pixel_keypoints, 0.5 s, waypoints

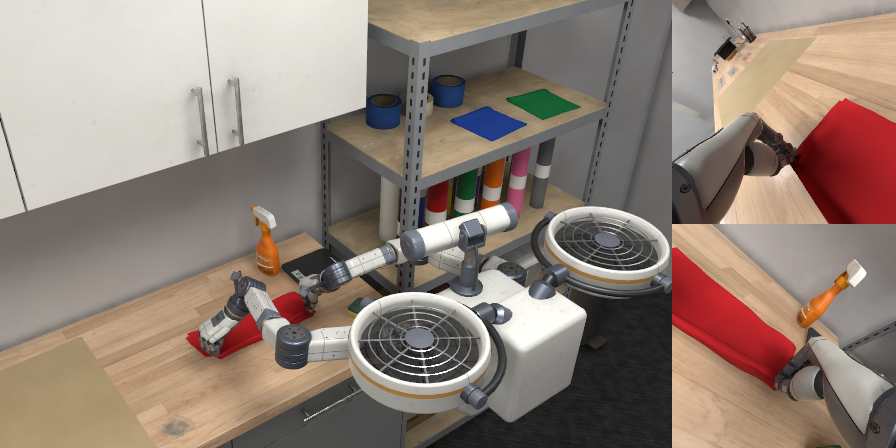R -77 243 2120, -5 80 60, -60 -50 62, 0, tips 14 42 125, 18 49 125, 4 50 125, -10 43 56, -22 42 51. L -327 342 1966, -2 83 55, 94 -17 29, 0, tips 16 -44 124, 27 -48 125, 6 -44 122, -10 -43 56, -22 -42 51. Camera 2326, 0 -83 -55

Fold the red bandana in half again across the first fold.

R479591494483643490477635493t505530486i502487495m501488493r500500500l501499500 L383660490391708491384711490t503472486i492514494m499507495r500500500l500500500
